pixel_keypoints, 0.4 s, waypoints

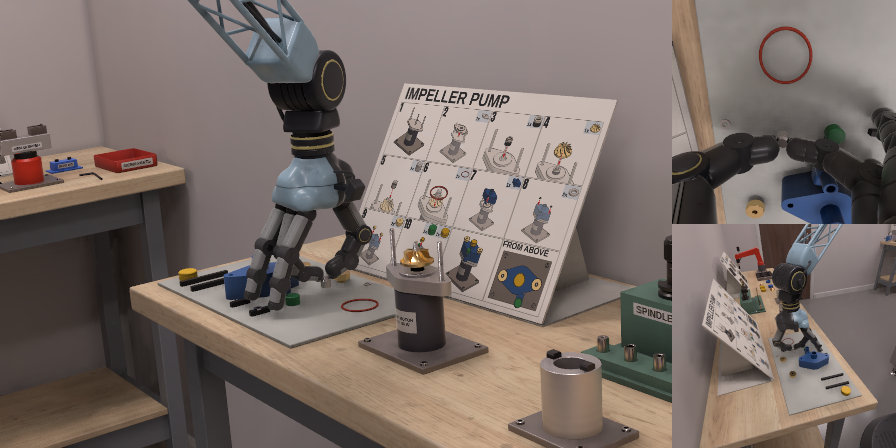R -17 74 1580, 8 97 24, -83 20 -52, 6, tips 0 -17 159, 30 97 176, 0 12 160, -30 100 174. Base. Camera 1334, -8 -97 -24

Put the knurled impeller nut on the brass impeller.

R479446499492567498481571500t500508495i500498501m500487493r500499500 B500500500
